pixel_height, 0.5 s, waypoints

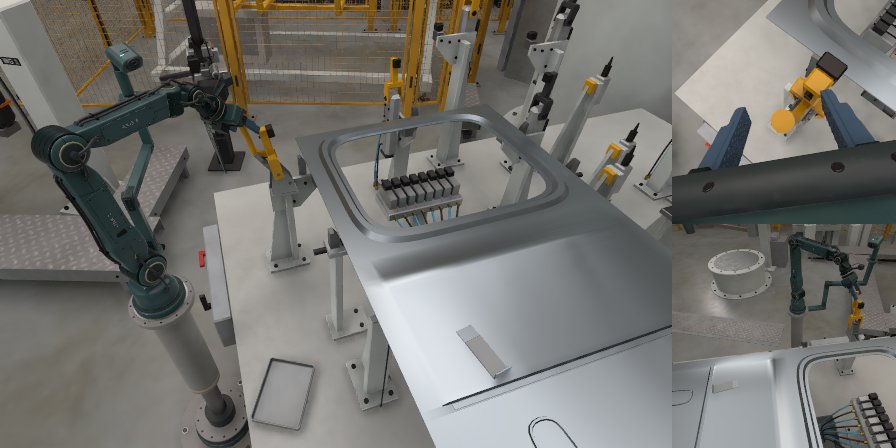R -273 597 1028, 37 74 56, 91 -16 -39, 70. Camera 1237, -1 69 72, 100 1 0

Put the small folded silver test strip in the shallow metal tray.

R236132648503511503500
